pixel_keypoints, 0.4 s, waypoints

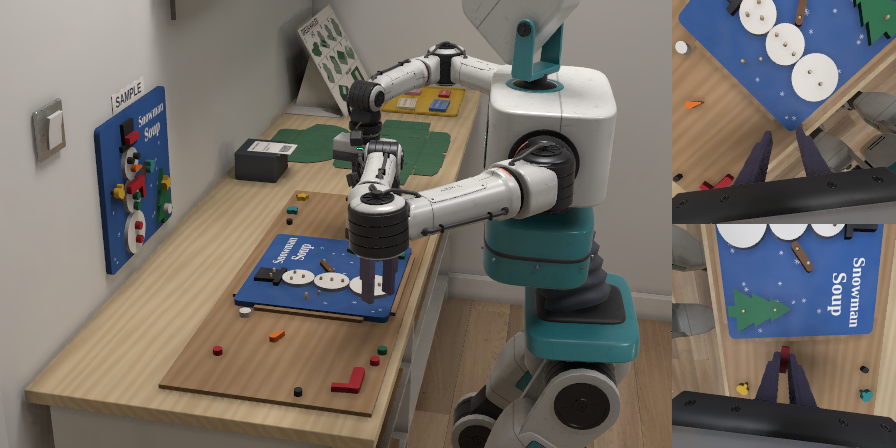R 60 -28 2110, -1 91 41, -92 -17 35, 14. L 77 124 1780, -2 91 41, 74 -26 62, 41. Base. Camera 1701, 1 -92 -40

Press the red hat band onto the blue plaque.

R482427453488509455475507453 L548558448553642449538659449 B500500500
